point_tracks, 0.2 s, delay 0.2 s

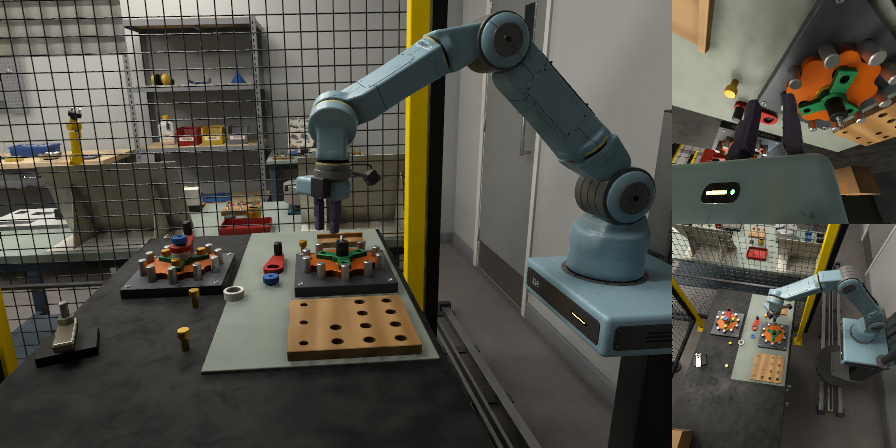R -7 4 903, -2 97 23, 75 17 -64, 26. Base. Camera 318, -3 -96 -27
0: (332.2, 160.4, 0.875)
1: (322.1, 223.1, 0.918)
2: (340.6, 227.3, 0.888)
base: (0.000, 0.000, 0.000)

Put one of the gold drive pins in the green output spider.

0: (308.5, 165.1, 0.904)
1: (301.1, 225.7, 0.948)
2: (320.5, 228.8, 0.924)
